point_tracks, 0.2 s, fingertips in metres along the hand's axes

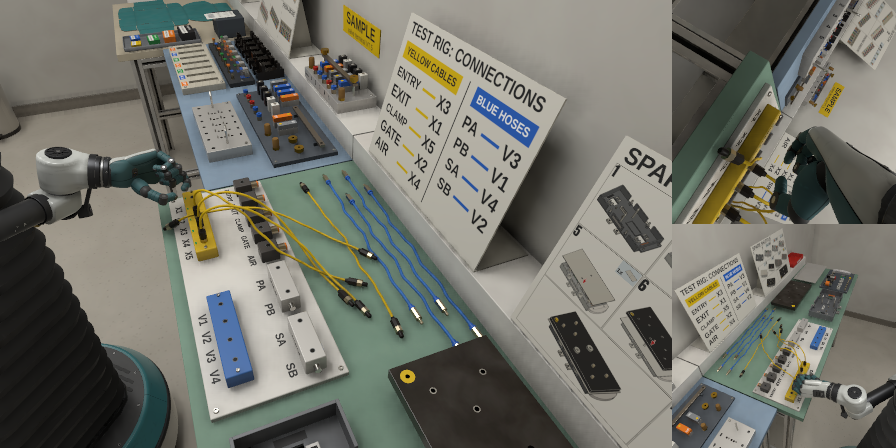R -302 -61 925, 89 43 -15, 38 -52 76, 9, tips 18 29 106, 18 64 108, 6 43 74, -10 41 66, -21 39 60. Base. Camera 1480, 0 -77 -64
0: (132.8, 167.4, 0.943)
1: (177.9, 196.0, 0.914)
2: (187.2, 189.0, 0.936)
3 thumb: (0.018, 0.029, 0.106)
4 index: (0.018, 0.064, 0.108)
5 middle: (0.006, 0.043, 0.074)
6 ring: (-0.010, 0.041, 0.066)
7 little: (-0.021, 0.039, 0.060)
base: (0.000, 0.000, 0.000)

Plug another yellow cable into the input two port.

0: (129.0, 162.8, 0.940)
1: (174.1, 191.1, 0.911)
2: (183.5, 184.3, 0.933)
3 thumb: (0.018, 0.030, 0.106)
4 index: (0.017, 0.064, 0.108)
6 ring: (-0.010, 0.040, 0.066)
